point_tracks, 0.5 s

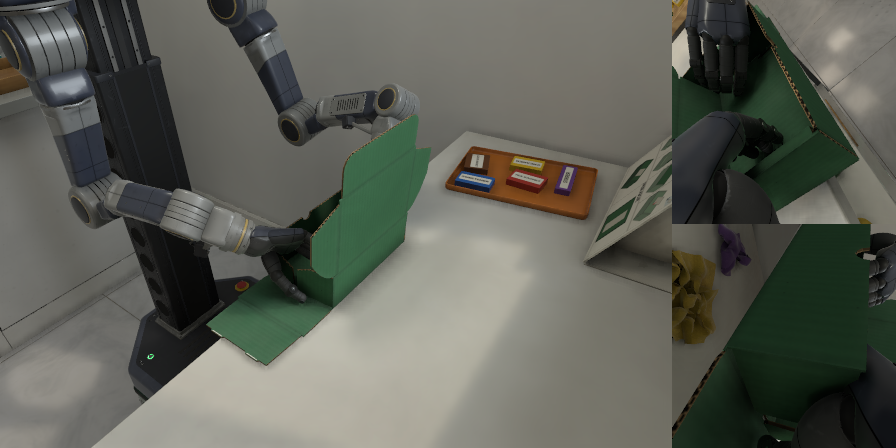R -42 107 807, 59 80 -5, 67 -45 59, 44, tips 15 20 124, 20 84 125, 4 73 125, -12 75 122, -27 77 109. L 65 -6 960, 12 82 56, 59 -51 63, 96, tips 15 12 123, 21 -106 124, 4 -106 126, -13 -107 121, -28 -104 102. Base. Camera 565, -4 -82 -57
0: (269.6, 229.1, 0.813)
1: (297.2, 295.6, 0.788)
2: (323.2, 275.8, 0.826)
3: (0.015, 0.020, 0.124)
4: (0.020, 0.084, 0.125)
5: (0.004, 0.073, 0.125)
6: (-0.012, 0.075, 0.122)
7: (-0.027, 0.077, 0.109)
10: (361.4, 167.9, 0.893)
11: (381.8, 206.2, 0.996)
12: (350.7, 235.1, 0.923)
13: (0.015, 0.012, 0.123)
14: (0.021, -0.106, 0.124)
15: (0.004, -0.106, 0.126)
16: (-0.013, -0.107, 0.121)
17: (-0.028, -0.104, 0.102)
base: (0.000, 0.000, 0.000)

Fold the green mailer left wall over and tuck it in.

0: (269.9, 229.5, 0.815)
1: (304.7, 290.4, 0.798)
2: (316.9, 281.1, 0.816)
3: (0.016, 0.037, 0.121)
4: (0.021, 0.066, 0.124)
5: (0.004, 0.064, 0.124)
6: (-0.013, 0.067, 0.122)
7: (-0.027, 0.069, 0.109)
10: (361.1, 172.5, 0.894)
11: (381.7, 208.5, 0.999)
12: (351.0, 239.0, 0.929)
15: (0.002, -0.111, 0.125)
16: (-0.013, -0.107, 0.122)
17: (-0.028, -0.105, 0.102)
